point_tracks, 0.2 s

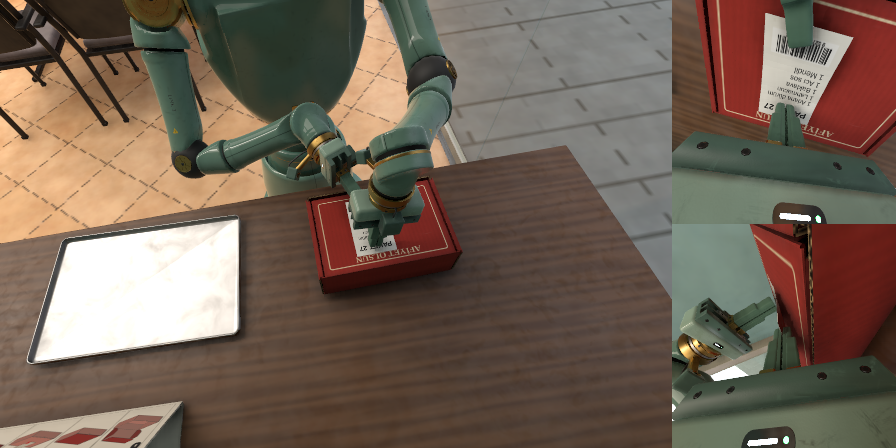R 50 -44 694, 53 81 -24, 1 28 96, 0. L 73 28 648, -7 58 81, 98 -11 17, 1. Base. Camera 1482, -5 -50 -86
0: (328.3, 154.2, 0.723)
1: (360.6, 198.8, 0.684)
2: (360.0, 202.3, 0.704)
10: (387.2, 196.3, 0.550)
11: (379.9, 237.3, 0.649)
12: (369.1, 238.7, 0.646)
base: (0.000, 0.000, 0.000)

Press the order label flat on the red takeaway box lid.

0: (328.3, 154.2, 0.723)
1: (360.6, 198.7, 0.684)
2: (360.0, 202.4, 0.704)
10: (387.1, 197.8, 0.553)
11: (381.1, 238.3, 0.653)
12: (367.9, 240.0, 0.648)
